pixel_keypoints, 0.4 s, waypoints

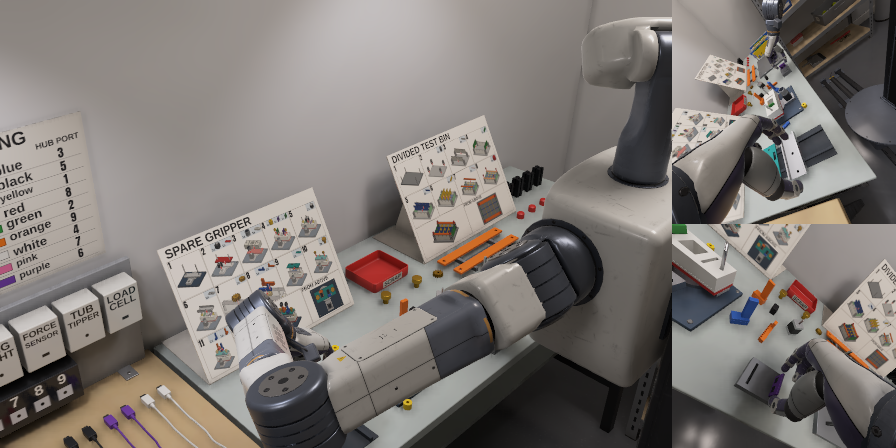R 372 220 1652, 0 87 50, -69 -36 63, 26, tips 15 18 124, 15 75 125, 6 44 74, -10 40 66, -22 39 60. L -45 283 1297, 0 87 49, -66 37 -65, 65, tips 15 -7 125, 24 -87 126, 7 -86 126, -10 -40 66, -21 -39 59. Base. Camera 1059, 0 -87 -50

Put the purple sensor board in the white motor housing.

R669578500670650502657639498t500505500i500494500m500500500l500500500 L473657500458755501489721499t500500500i500500500m500500500r500500500l500500499 B500500500
